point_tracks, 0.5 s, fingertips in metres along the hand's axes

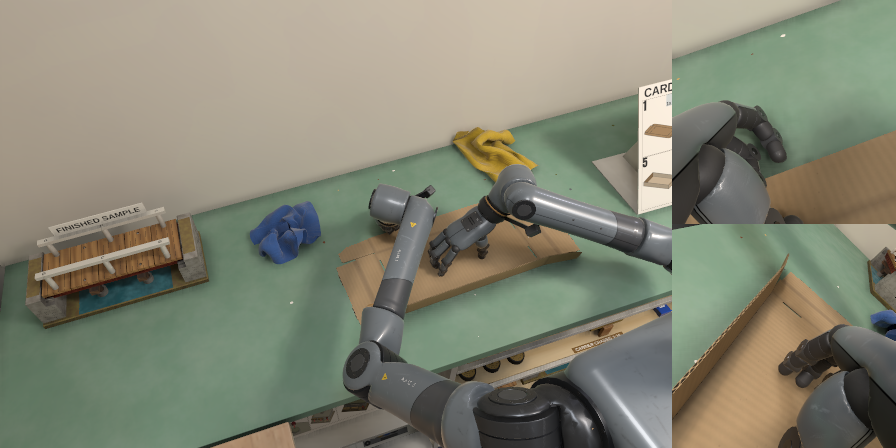R 282 83 1215, 4 63 78, -95 27 -17, 89, tips 16 -6 123, 28 99 125, 6 99 124, -17 99 121. L 166 19 1293, 44 64 63, 38 51 -77, 29, tips 17 -15 108, 27 -77 109, 6 -44 75, -13 -40 66. Camera 1027, -7 -63 -77
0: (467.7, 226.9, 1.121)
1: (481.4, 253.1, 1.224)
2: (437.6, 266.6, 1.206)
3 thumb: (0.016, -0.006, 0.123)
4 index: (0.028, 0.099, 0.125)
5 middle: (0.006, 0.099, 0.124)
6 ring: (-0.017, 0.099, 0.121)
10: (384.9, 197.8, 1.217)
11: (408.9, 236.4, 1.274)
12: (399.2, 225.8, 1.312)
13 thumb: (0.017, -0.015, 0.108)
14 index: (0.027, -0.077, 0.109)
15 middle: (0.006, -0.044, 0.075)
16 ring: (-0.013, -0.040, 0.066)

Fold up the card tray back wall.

0: (466.5, 231.2, 1.140)
1: (477.7, 258.2, 1.240)
2: (440.4, 269.7, 1.224)
3 thumb: (0.016, 0.010, 0.125)
5 middle: (0.006, 0.092, 0.126)
10: (383.9, 198.0, 1.221)
11: (408.1, 236.7, 1.277)
12: (398.3, 226.2, 1.316)
13 thumb: (0.017, -0.014, 0.109)
14 index: (0.027, -0.078, 0.109)
15 middle: (0.006, -0.044, 0.076)
16 ring: (-0.013, -0.041, 0.066)
